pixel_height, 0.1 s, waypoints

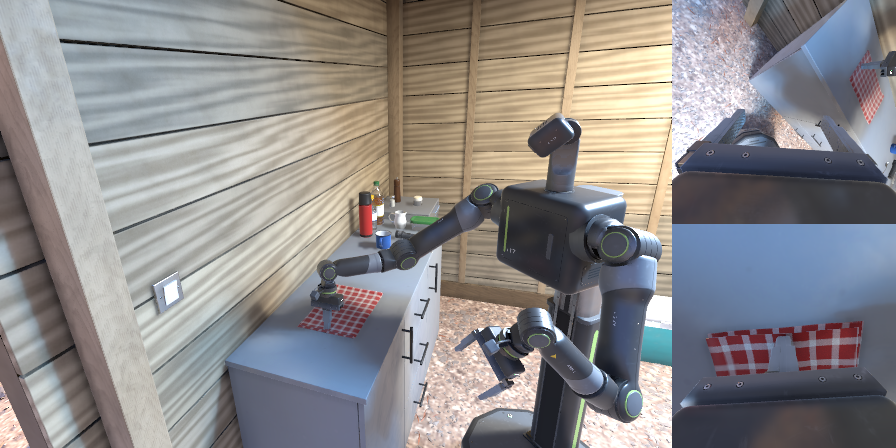R -82 812 1182, -7 99 -16, -92 0 40, 0. L 294 671 754, -49 80 34, -24 -50 84, 110. Camera 830, -2 34 94, 100 6 0

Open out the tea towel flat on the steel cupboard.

R326324018500500500500 L471370160501500500500
